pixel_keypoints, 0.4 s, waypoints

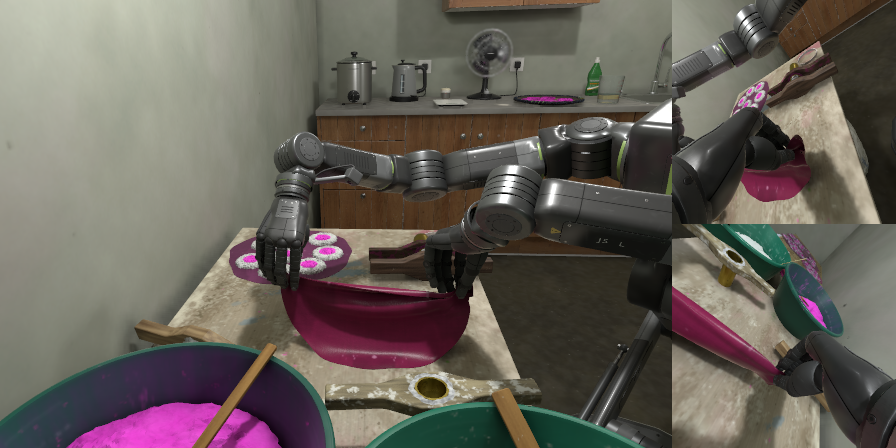R -75 95 763, -6 95 30, -11 29 -95, 0, tips 16 37 125, 22 51 126, 4 48 126, -12 47 122, -27 49 109. L 198 101 732, -1 89 45, 25 44 -86, 0, tips 16 -39 126, 21 -52 126, 4 -49 127, -13 -47 122, -27 -49 109. Camera 476, -3 -93 -36

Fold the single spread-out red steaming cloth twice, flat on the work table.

R458511573462598576459606579t500511497i499492497m500496498r500500500l500500500 L627526576616616583611605580t500487496i499506497m500505498r500501500l500500500
